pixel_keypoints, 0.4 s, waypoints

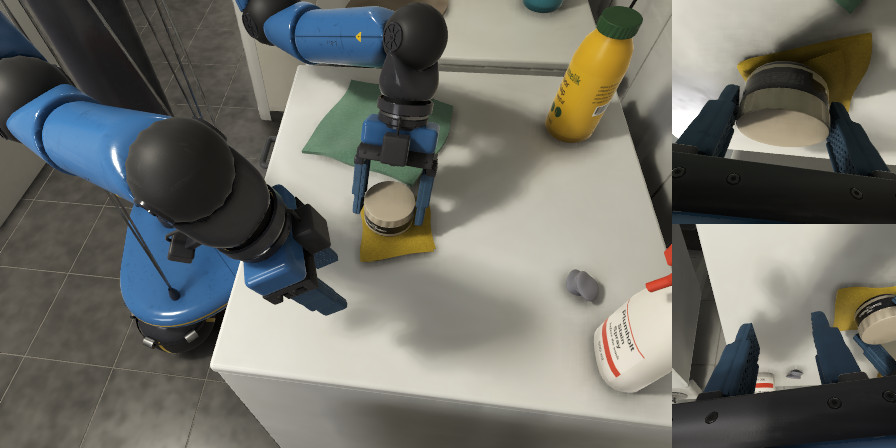R -10 62 506, 46 45 77, -17 -80 57, 48. L 74 -22 645, -9 89 45, 96 19 -19, 76. Camera 554, -5 -57 -82

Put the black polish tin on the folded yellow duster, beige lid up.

R427511500495627497485541502 L567351506584485507524468504
